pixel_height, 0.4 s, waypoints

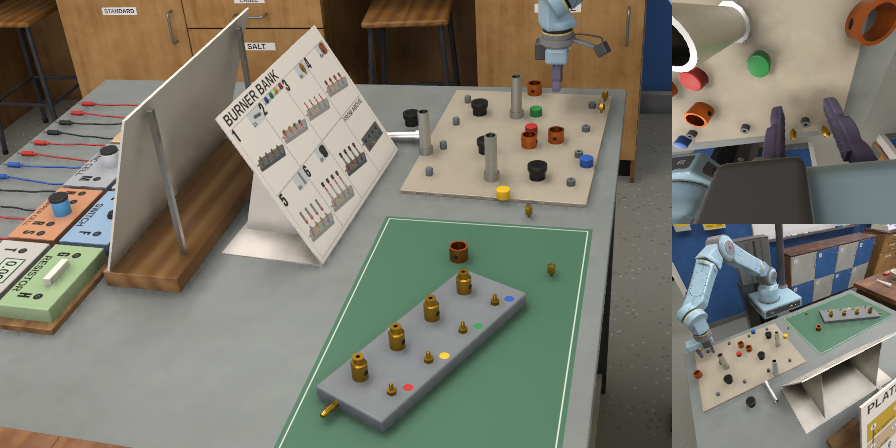R 369 791 1773, 0 100 0, 28 0 96, 40. Base. Camera 860, -6 52 85, 99 11 0

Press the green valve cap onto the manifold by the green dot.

R549089061500475500500
